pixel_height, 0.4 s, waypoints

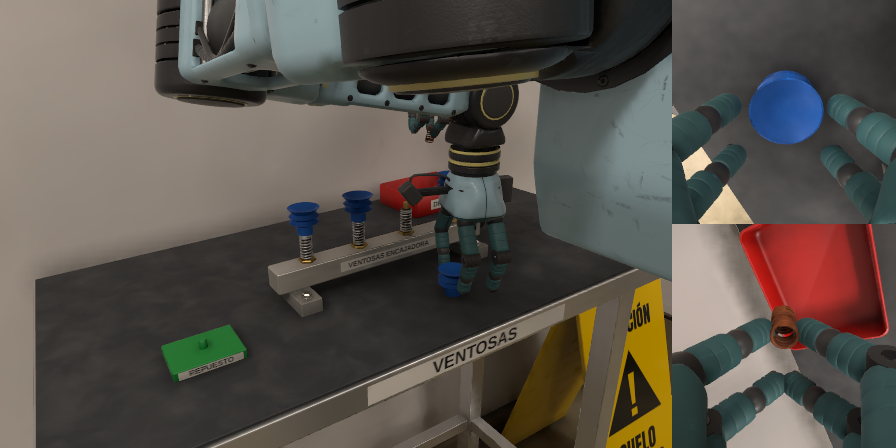R 154 181 948, -16 95 26, 13 28 -95, 10, tips 19 -13 130, 19 13 130, -19 6 127, -19 -6 127. L 156 302 590, -1 100 0, -15 0 99, 50, tips 19 33 131, 19 -33 131, -19 -33 131, -19 33 131. Base. Camera 333, -2 36 93, 100 5 0

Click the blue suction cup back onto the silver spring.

R422126151500500500490t500512495i500481491m500490495r500510495 L466270031500500500481t500488500i500512500m500512500r500488500 B500500500
